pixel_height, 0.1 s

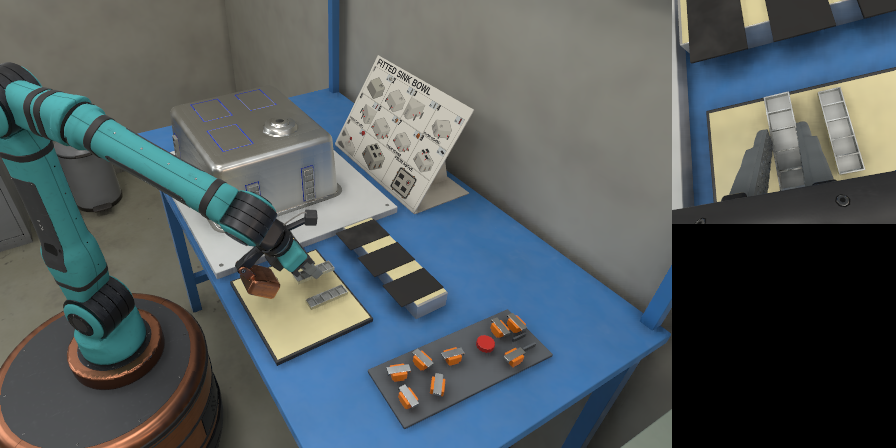R -52 757 789, 49 83 28, 49 0 -87, 25. Base. Camera 794, 0 63 78, 100 0 0

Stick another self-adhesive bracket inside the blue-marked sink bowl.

R309263048500499502476 B500500500
